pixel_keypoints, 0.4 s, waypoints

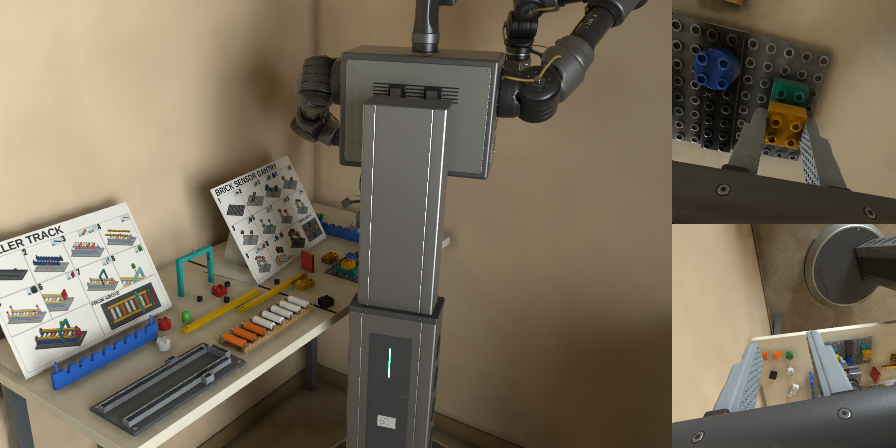R 489 -335 1847, -2 93 36, -49 30 -81, 41. L 107 69 2069, -2 93 37, 56 -30 77, 30. Base. Camera 855, 2 -93 -36

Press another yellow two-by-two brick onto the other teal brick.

R680252500 L535483502534535496531539508 B500500500
